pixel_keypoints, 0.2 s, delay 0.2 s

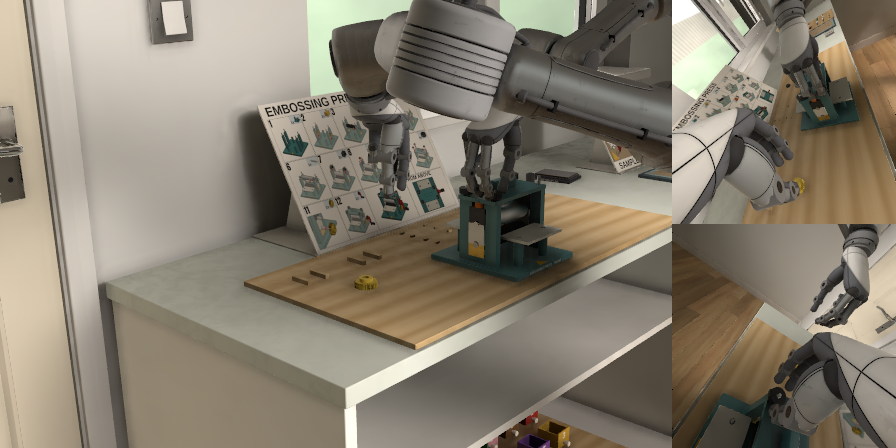R 258 -60 1430, 3 95 30, -80 20 -56, 27, tips 15 30 134, 26 73 136, 6 72 135, -11 45 63. L 84 -59 1305, 3 96 29, -27 29 -92, 29, tips 15 -28 134, 25 -73 136, 7 -73 135, -11 -44 72. Base. Camera 1281, -3 -96 -29

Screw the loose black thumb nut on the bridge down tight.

R657337501657439508656451493t500499500i499500499m501501500r500498508 L554320502552444503558433500t500500500m500500500r500500500 B500500500
